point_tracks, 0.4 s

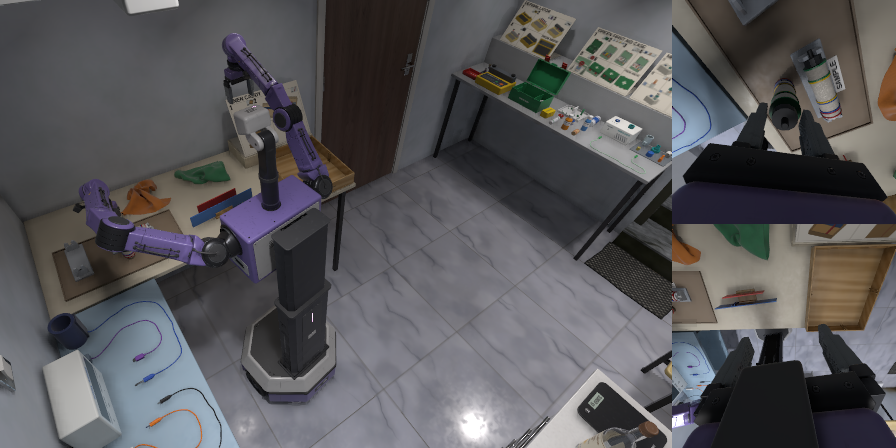R -399 -535 1617, -6 68 73, 70 -50 51, 94. L -876 25 1536, -5 68 74, 5 -73 68, 46. Base. Camera 1372, 6 -68 -73
0: (236.0, 67.3, 1.529)
1: (228.3, 99.7, 1.588)
2: (250.8, 90.8, 1.647)
10: (103.0, 208.2, 1.448)
11: (118.3, 223.3, 1.559)
12: (111.0, 235.7, 1.514)
base: (0.000, 0.000, 0.000)

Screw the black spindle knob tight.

0: (236.4, 67.2, 1.529)
1: (228.7, 99.6, 1.588)
2: (251.1, 90.7, 1.647)
10: (103.6, 208.3, 1.450)
11: (110.1, 225.8, 1.549)
12: (120.4, 233.3, 1.526)
